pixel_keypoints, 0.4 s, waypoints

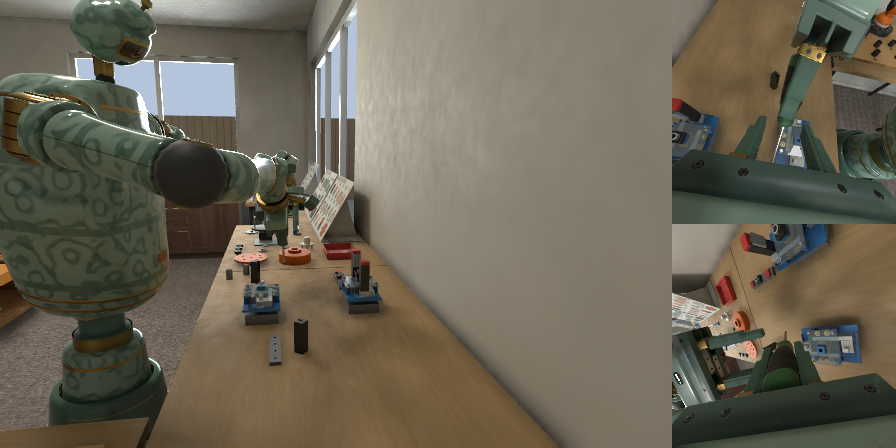R -128 26 987, 5 60 80, 8 79 -60, 29. L -133 13 1028, 7 83 -55, -99 1 -11, 48. Base. Camera 1216, 1 -98 -20

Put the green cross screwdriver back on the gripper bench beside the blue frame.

R438467500446510491446519509 L446465482433523481460522481 B500500500
